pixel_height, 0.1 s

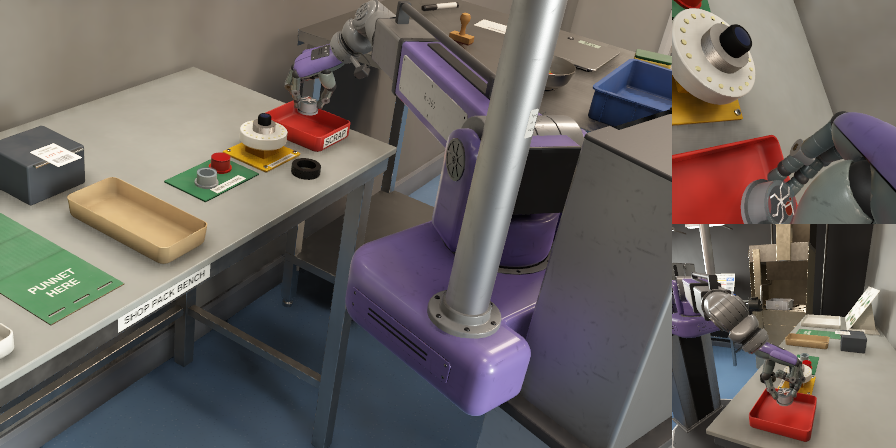R 25 702 1657, 0 95 31, -100 0 2, 29, tips 15 23 122, 24 67 123, 6 66 123, -8 29 64, -17 31 57. Base. Camera 776, 6 51 86, 99 -12 0

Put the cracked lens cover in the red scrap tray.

R306100074500500500485t500510498i499495499m500494498r500500498l501500501
